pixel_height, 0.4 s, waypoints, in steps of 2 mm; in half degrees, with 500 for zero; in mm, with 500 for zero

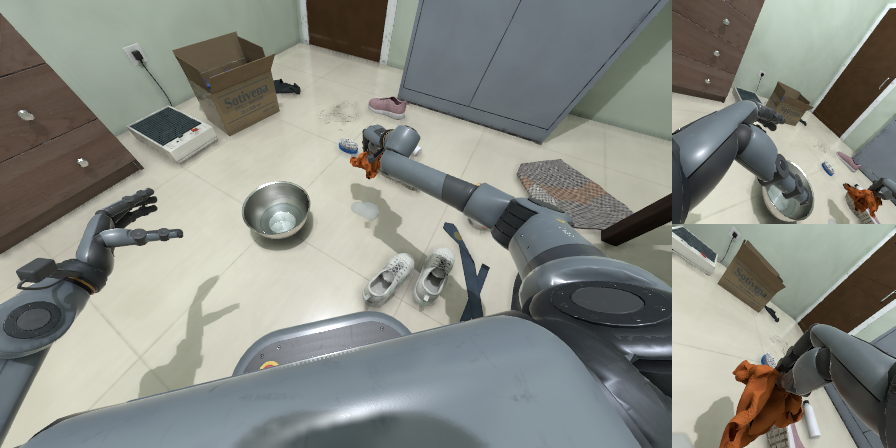R 115 527 677, -6 93 36, -40 -36 85, 0, tips 15 38 124, 24 50 125, 6 49 126, -13 47 121. L -349 360 263, 64 35 69, 71 9 -70, 96, tips 17 13 122, 29 -106 123, 6 -107 125, -18 -107 121. Camera 799, 0 83 56, 100 0 0

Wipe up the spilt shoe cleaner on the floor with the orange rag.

R367149136t505529487i498481492m500490494r500501500 L160214220
